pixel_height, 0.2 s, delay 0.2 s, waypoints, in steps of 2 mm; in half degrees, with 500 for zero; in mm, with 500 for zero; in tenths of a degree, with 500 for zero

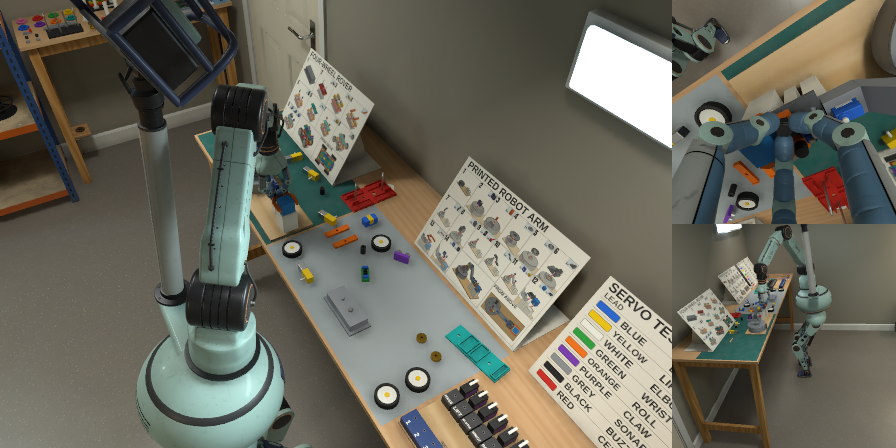R -189 1034 1193, 1 100 0, 52 -1 86, 11, tips 0 -13 146, 12 7 146, -12 7 146. Base. Camera 2008, -1 70 71, 100 1 0

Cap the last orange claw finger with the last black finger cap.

R273191487500501499489t500503499i495498498m504498498 B500500500
